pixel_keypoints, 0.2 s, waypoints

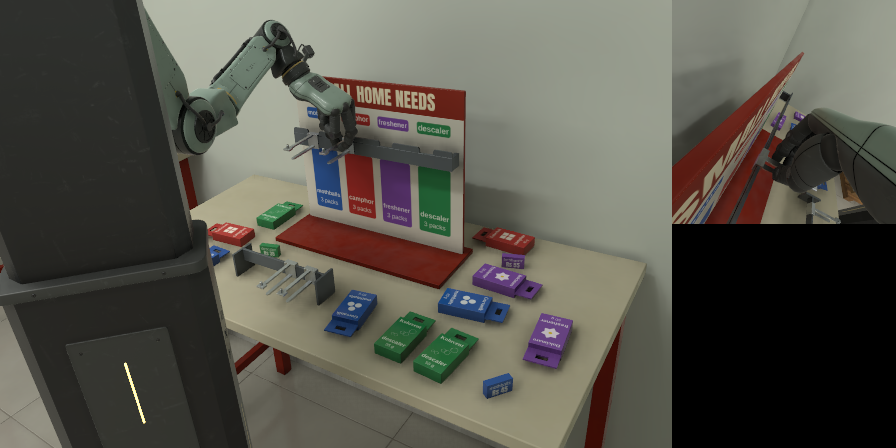R 11 -186 1380, 18 82 54, 79 21 -58, 3, tips 19 43 149, 31 65 151, 8 66 150, -13 52 68. Base. Camera 1522, -9 -88 -47

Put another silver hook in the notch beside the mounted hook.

R493302502500376501506377504t501513496i498493498m500496498r500500500 B500500500
